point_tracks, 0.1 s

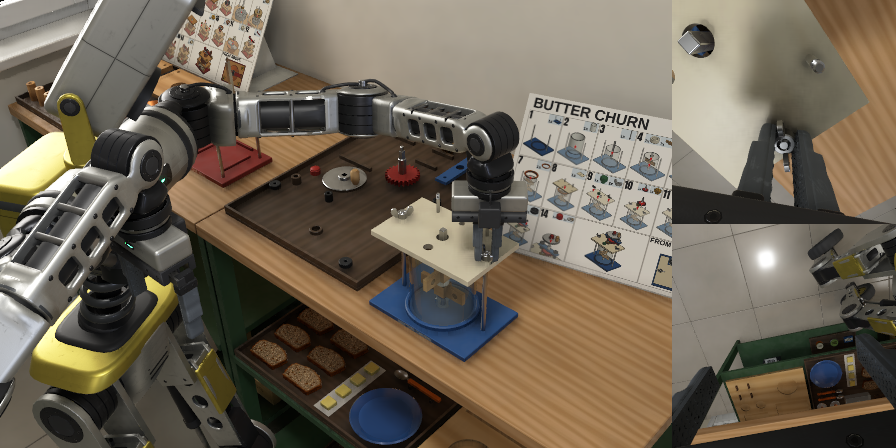R -211 100 988, 7 81 58, -71 -37 60, 110. L 239 44 1273, 7 82 57, 99 1 -14, 15. Base. Camera 970, -7 -81 -58
0: (143.6, 225.1, 0.919)
1: (195.6, 327.5, 0.949)
2: (134.4, 282.4, 1.028)
10: (488.4, 187.5, 1.204)
11: (496.6, 251.2, 1.270)
12: (474.4, 250.8, 1.275)
base: (0.000, 0.000, 0.000)

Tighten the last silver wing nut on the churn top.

0: (142.7, 225.4, 0.919)
1: (194.8, 327.7, 0.949)
2: (133.7, 282.6, 1.028)
10: (488.0, 186.2, 1.202)
11: (492.1, 250.2, 1.268)
12: (479.3, 249.1, 1.273)
